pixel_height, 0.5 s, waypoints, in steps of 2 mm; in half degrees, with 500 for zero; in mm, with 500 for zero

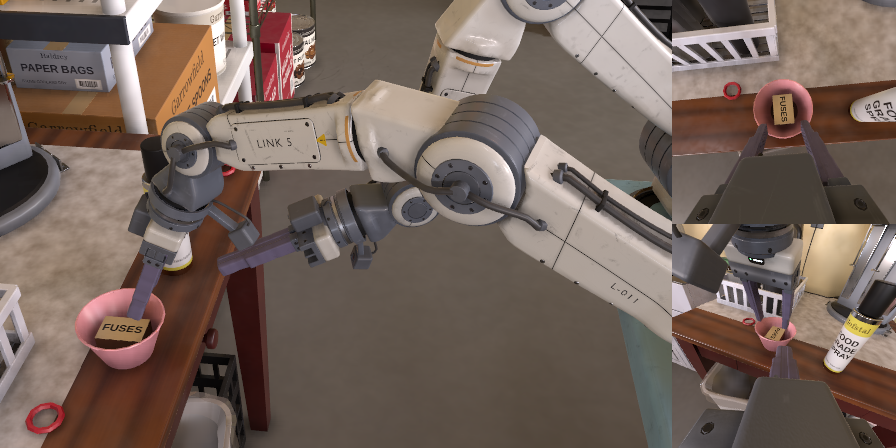R -140 644 749, -93 35 -12, -15 -6 99, 0. L -238 652 706, -40 92 5, 12 0 99, 49. Camera 1502, -1 61 79, 100 1 0

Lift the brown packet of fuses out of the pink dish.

R198294417489494526500 L143292424500500500500
